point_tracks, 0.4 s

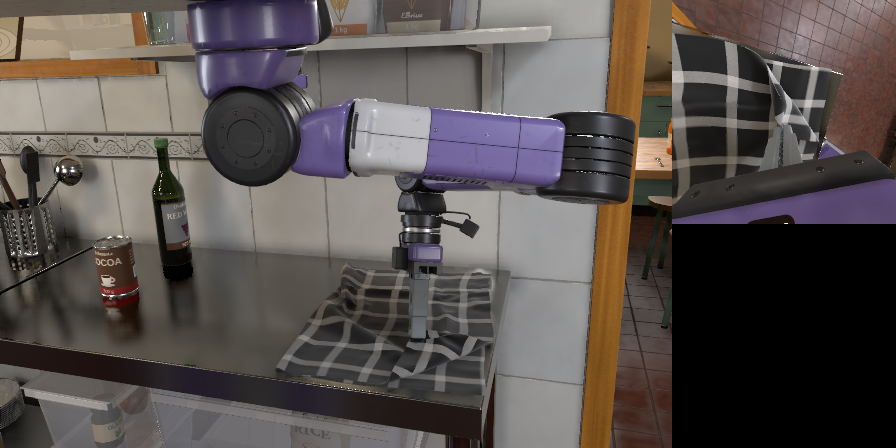R 134 175 1044, -4 100 0, 10 1 -100, 3. Camera 1416, -5 -95 -30
0: (419.3, 256.4, 1.044)
1: (414.7, 327.8, 1.055)
2: (417.8, 330.2, 1.033)

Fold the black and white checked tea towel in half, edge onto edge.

0: (410.9, 262.2, 1.072)
1: (408.8, 332.2, 1.081)
2: (409.2, 334.3, 1.056)
